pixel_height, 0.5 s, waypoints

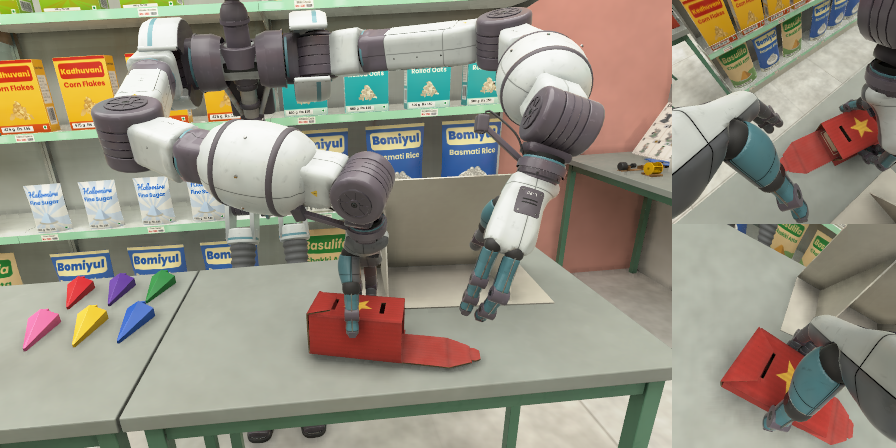R 16 403 630, -7 95 -30, 18 30 94, 92, tips 21 0 154, 30 112 155, 6 113 155. L 204 306 586, -25 88 40, 30 -32 90, 119, tips 21 14 152, 30 -130 153, 6 -131 155. Base. Camera 463, -2 34 94, 100 6 0

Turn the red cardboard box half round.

R357313063500500500485t501509501i500490500m500497500 L474271157t500500501i500500500m500499500 B500500500
